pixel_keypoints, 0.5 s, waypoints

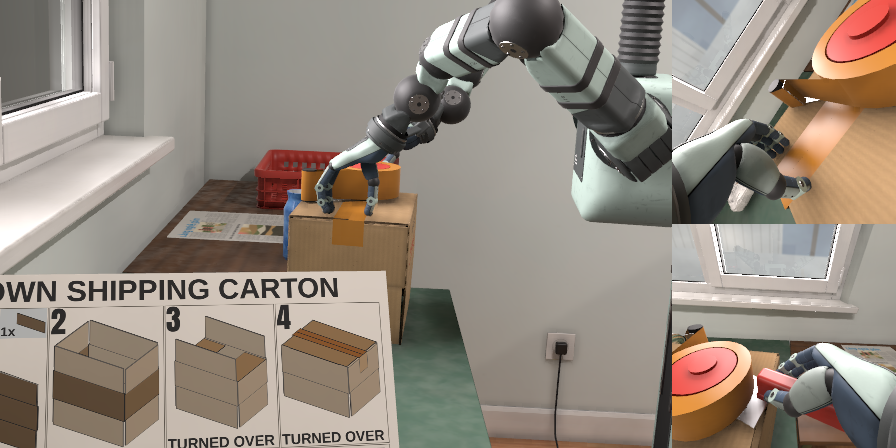R 64 -95 1775, -32 81 -48, -91 -13 39, 15, tips 13 24 104, 18 52 105, 3 52 105, -11 52 102. L 21 -27 1550, -4 97 22, 97 9 -21, 47, tips 13 -10 105, 18 -70 105, 3 -69 105, -10 -71 102. Base. Camera 1274, 4 -98 -22

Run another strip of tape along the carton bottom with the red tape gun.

R556318502541388499529387496t506541475i499474487m501486494r501492497 L516362500536479500491473500t500501500i500500500m500499500r500499500 B500500500
